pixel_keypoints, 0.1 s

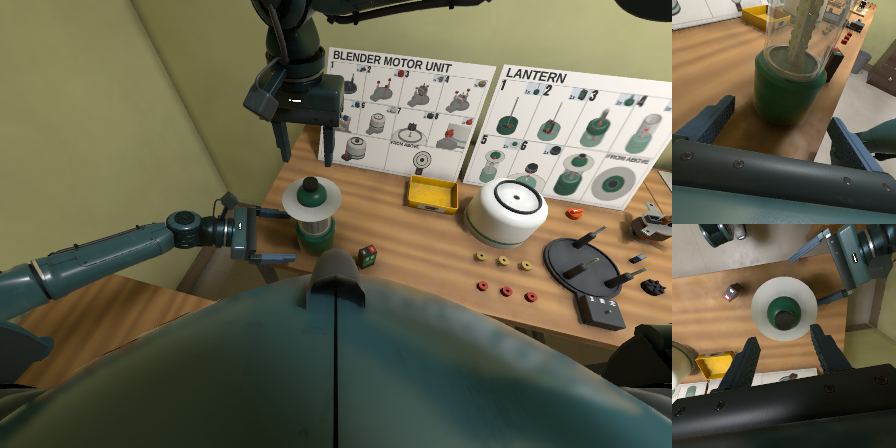R -47 -113 419, 0 57 82, -99 -13 9, 60. L -114 27 597, 91 8 40, 18 80 -57, 110. Base. Head 0 55. Camera 551, 0 -57 -82

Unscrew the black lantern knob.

R462285500494402499447393502 L397511501
